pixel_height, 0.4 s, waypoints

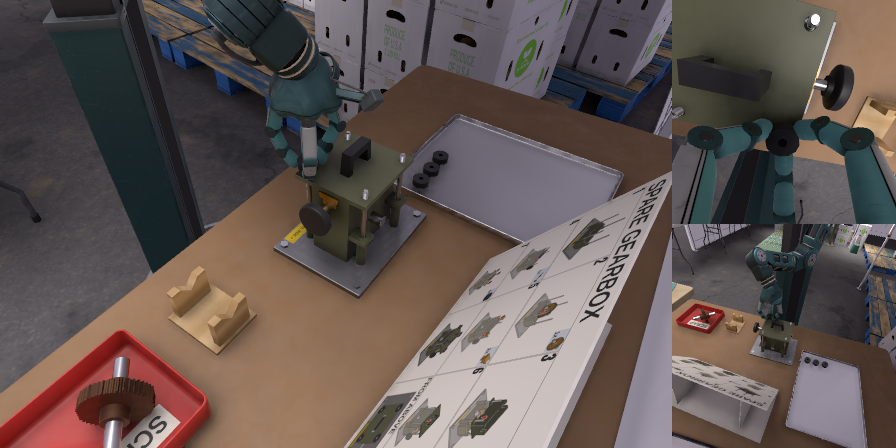R -38 407 536, 0 100 0, -79 0 -61, 24, tips 0 -21 151, 17 10 151, -17 10 151. Base. Camera 571, 1 70 71, 100 -1 0

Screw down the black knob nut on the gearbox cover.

R307161164500557499485t500524487i472484481m529483479 B500500500
